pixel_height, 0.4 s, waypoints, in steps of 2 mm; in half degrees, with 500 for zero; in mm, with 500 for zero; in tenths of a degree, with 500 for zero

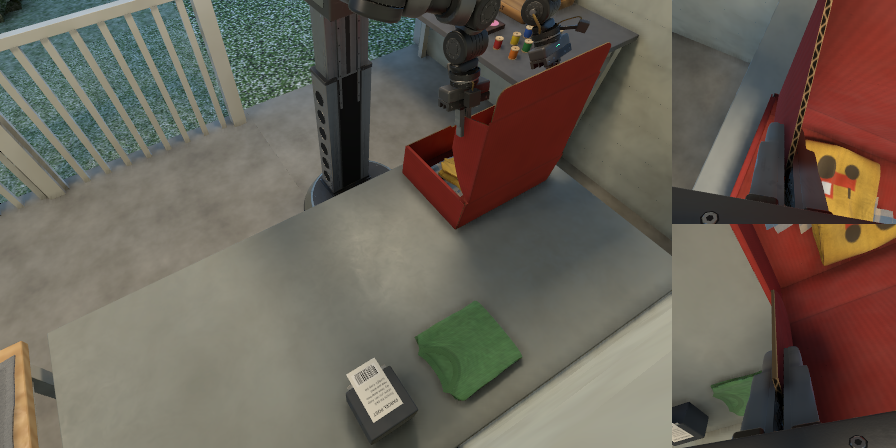R 288 690 764, 12 95 -28, 93 -1 35, 3. L 573 687 923, 37 80 -47, -77 -1 -63, 3. Base. Camera 1777, -4 82 58, 100 5 0

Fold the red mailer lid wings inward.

R459128542495500497501 L553085542495501498502 B500500500
